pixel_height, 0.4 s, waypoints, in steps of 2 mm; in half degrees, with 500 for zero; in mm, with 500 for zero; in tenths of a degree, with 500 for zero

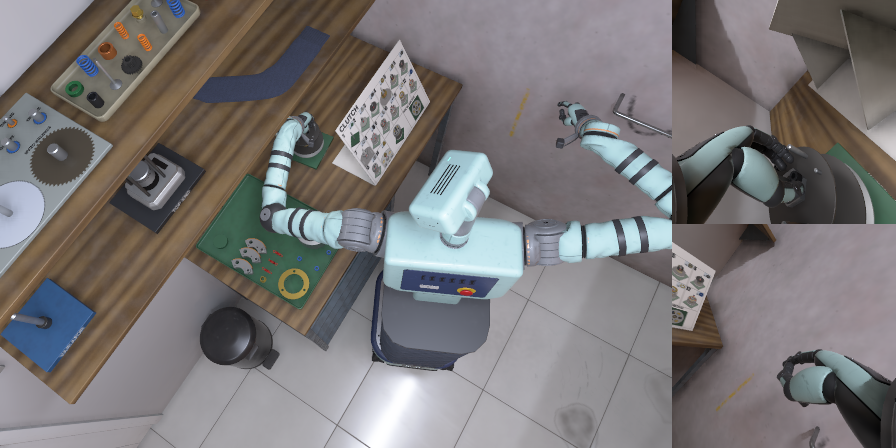R 564 1188 736, 1 97 26, 3 -26 97, 0, tips 28 65 80, 24 92 102, 4 34 54. L -220 1405 886, -5 99 10, -35 8 -94, 23, tips 13 -21 105, 20 -57 105, 5 -57 105. Base. Camera 2351, -8 93 35, 100 8 0

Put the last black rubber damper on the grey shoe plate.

R564121581500500500500t500500500i500500500m500500500 L307130469500501500501t500500500i500500500m500500500 B500500500
